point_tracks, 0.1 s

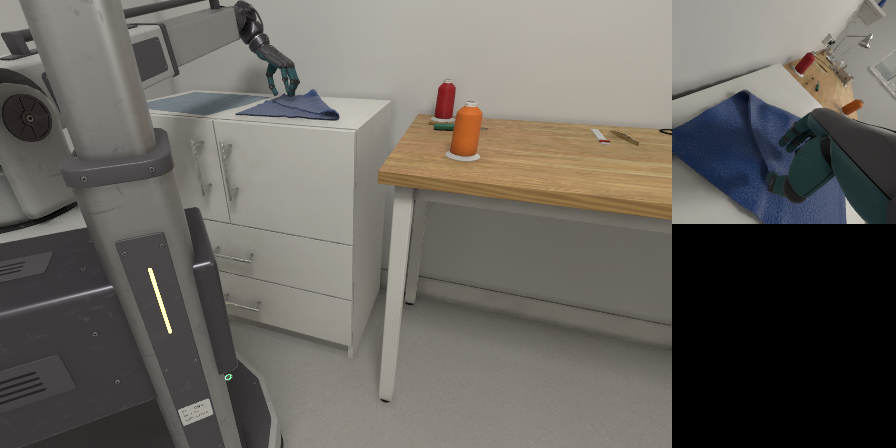R -164 -417 1116, -1 88 48, 98 11 -19, 40, tips 15 20 122, 21 75 123, 4 75 123, -12 76 119, -28 77 107. Camera 1013, -1 -87 -49
0: (280.2, 48.2, 1.058)
1: (273.9, 90.2, 1.121)
2: (291.9, 91.0, 1.110)
3: (0.015, 0.020, 0.122)
4: (0.021, 0.075, 0.123)
5: (0.004, 0.075, 0.123)
6: (-0.012, 0.076, 0.119)
7: (-0.028, 0.077, 0.107)

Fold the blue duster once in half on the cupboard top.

0: (281.3, 53.1, 1.067)
1: (274.2, 94.3, 1.130)
2: (292.2, 95.5, 1.118)
4: (0.021, 0.076, 0.123)
5: (0.004, 0.076, 0.123)
6: (-0.012, 0.075, 0.119)
7: (-0.028, 0.077, 0.108)
